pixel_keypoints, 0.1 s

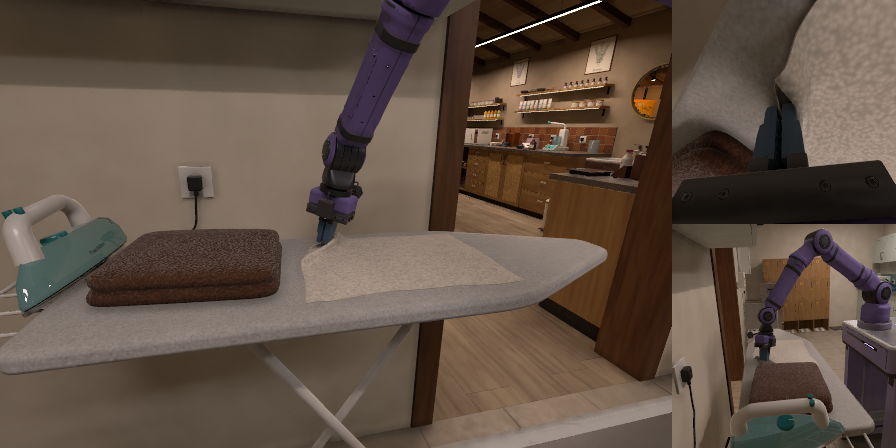R -24 27 745, -21 91 34, 91 32 -28, 3. Camera 1144, 1 -96 -28

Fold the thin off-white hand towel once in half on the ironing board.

R517442496495513494507520496
